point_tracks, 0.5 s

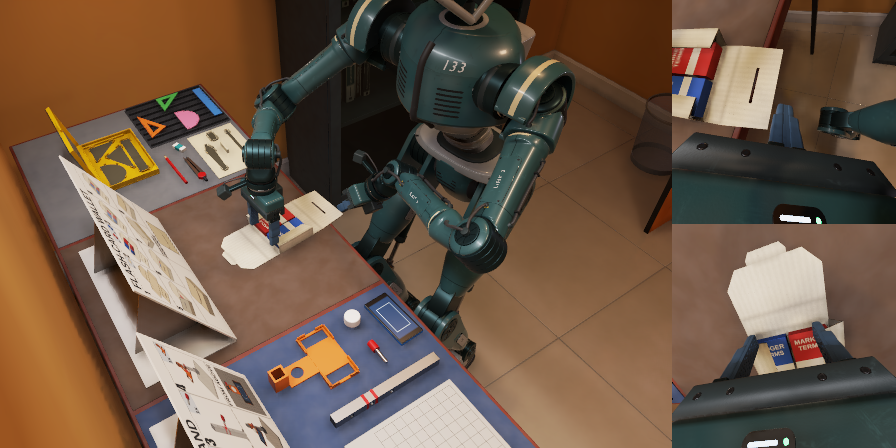R -166 12 1404, -4 76 65, -60 -54 59, 76. L 18 -41 1504, -59 32 74, 73 -18 66, 0. Base. Camera 1032, -1 -71 -71
0: (260.7, 186.9, 1.326)
1: (274.2, 239.9, 1.376)
2: (252.1, 217.4, 1.432)
10: (373.4, 188.9, 1.415)
11: (345.1, 205.6, 1.511)
12: (339.3, 206.9, 1.497)
base: (0.000, 0.000, 0.000)

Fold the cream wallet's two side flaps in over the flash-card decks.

0: (260.9, 187.6, 1.327)
1: (274.5, 240.6, 1.377)
2: (252.3, 218.0, 1.433)
10: (370.3, 166.5, 1.403)
11: (336.9, 187.1, 1.487)
12: (329.8, 191.0, 1.459)
